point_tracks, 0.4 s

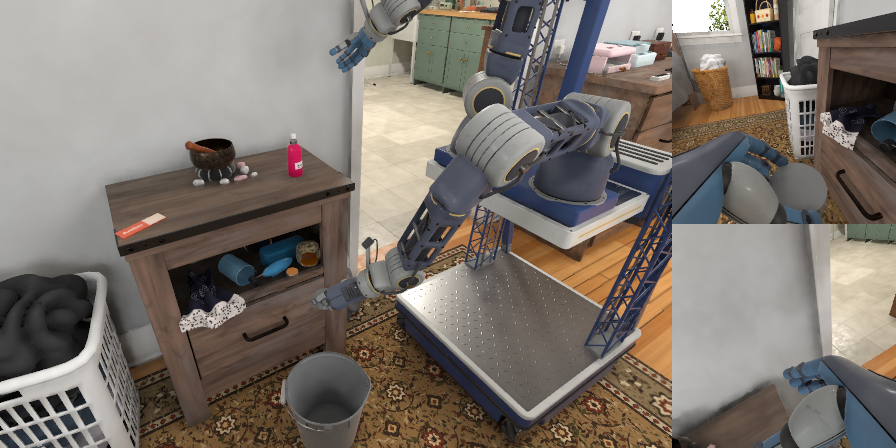R 2 -446 1037, -85 47 24, 19 -14 97, 81, tips 13 -10 103, 18 89 104, 3 90 105, -11 90 102. L -23 174 928, -42 31 85, 80 -32 51, 36, tips 13 -6 105, 13 -71 105, 5 -38 53, -8 -36 48. Camera 1205, 0 -85 -53
0: (375.2, 30.1, 1.008)
1: (332.1, 50.9, 0.988)
2: (339.3, 61.5, 1.085)
3: (0.013, -0.010, 0.103)
4: (0.018, 0.089, 0.104)
5: (0.003, 0.090, 0.105)
6: (-0.011, 0.090, 0.102)
10: (347.4, 287.0, 0.825)
11: (334.5, 290.8, 0.942)
12: (315.6, 300.5, 0.913)
13: (0.013, -0.006, 0.105)
14: (0.013, -0.071, 0.105)
15: (0.005, -0.038, 0.053)
16: (-0.008, -0.036, 0.048)

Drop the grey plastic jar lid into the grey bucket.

0: (374.7, 46.4, 1.029)
1: (332.4, 67.0, 1.008)
2: (339.5, 76.0, 1.106)
10: (347.3, 300.7, 0.845)
11: (332.2, 304.1, 0.958)
12: (318.7, 311.3, 0.938)
13: (0.013, -0.022, 0.104)
14: (0.014, -0.056, 0.104)
16: (-0.008, -0.035, 0.048)
